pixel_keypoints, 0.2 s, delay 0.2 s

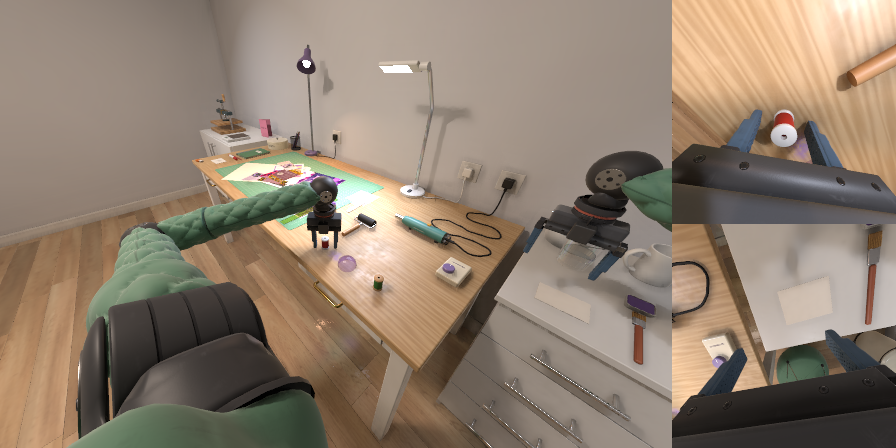R 526 84 528, 0 83 56, 66 41 -62, 110. L -38 72 797, 0 83 56, 100 3 -5, 60. Camera 523, 0 -83 -56

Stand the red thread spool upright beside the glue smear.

R752488501 L486464455
